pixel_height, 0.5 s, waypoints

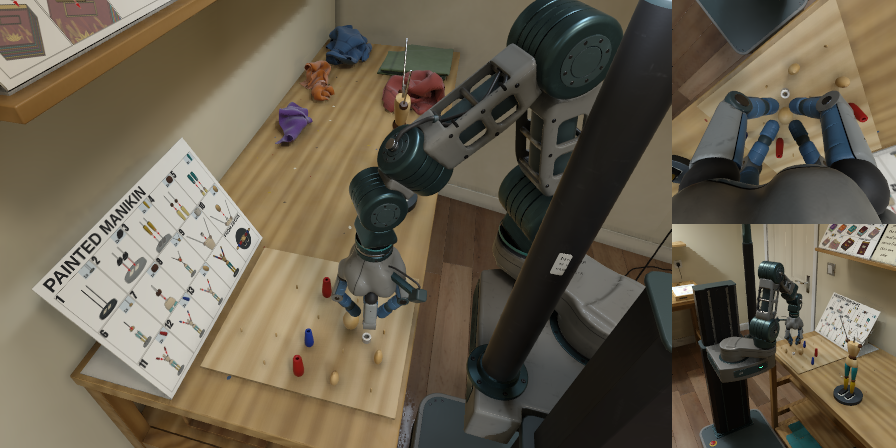R 59 653 472, 0 100 0, -100 0 7, 27, tips 0 -23 157, 23 0 157, 0 23 158, -23 0 158. Base. Camera 758, 0 68 73, 100 0 0

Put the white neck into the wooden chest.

R365334025500500501501t500500499i500500500m500500500r500500500 B500500500
